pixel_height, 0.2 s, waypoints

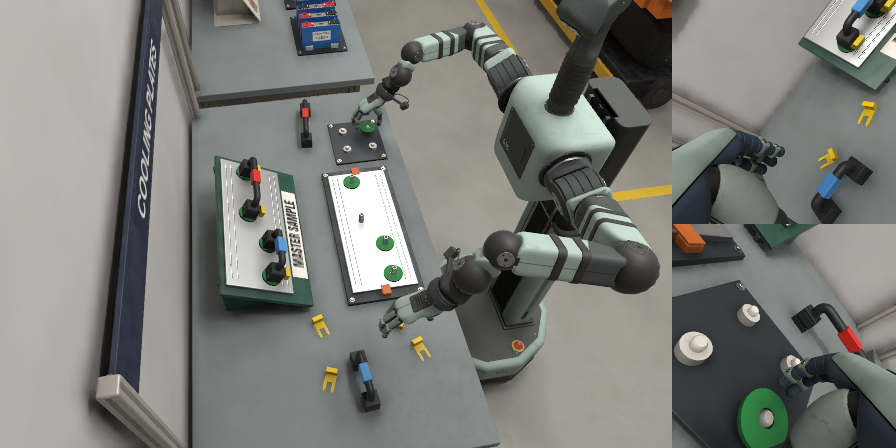R 111 1163 1297, 0 100 0, -99 0 -17, 63, tips 13 2 105, 20 77 105, 5 77 105, -8 34 55. L 149 956 472, 0 100 0, 99 0 17, 81, tips 13 10 103, 18 -89 104, 3 -89 105, -11 -90 102. Base. Camera 1199, 0 80 60, 100 0 0

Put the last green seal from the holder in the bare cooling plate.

R367125028500500500499t500500500i500500500m500500500r500500500 L406320243500500500500 B500500500
